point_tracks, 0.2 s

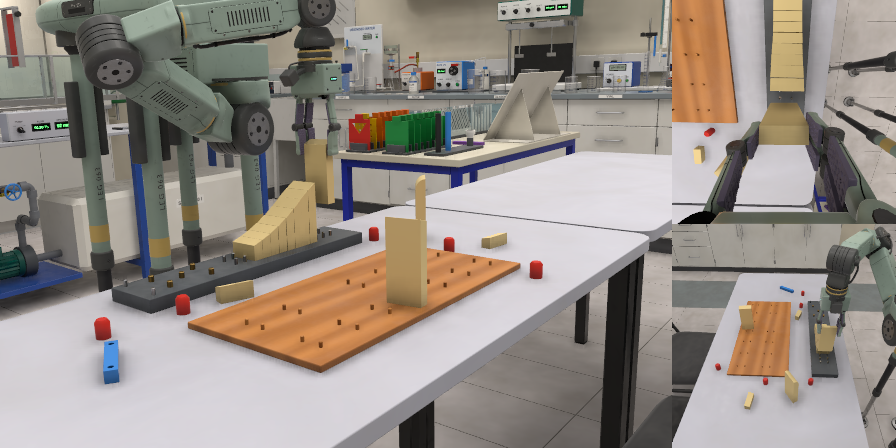R -32 -147 1287, 4 98 21, -77 -10 63, 53. Base. Camera 1081, -4 -98 -22
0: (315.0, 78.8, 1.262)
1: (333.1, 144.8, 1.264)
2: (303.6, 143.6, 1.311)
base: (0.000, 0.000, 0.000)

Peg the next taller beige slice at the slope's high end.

0: (308.7, 94.7, 1.259)
1: (323.6, 160.8, 1.266)
2: (299.8, 159.1, 1.304)
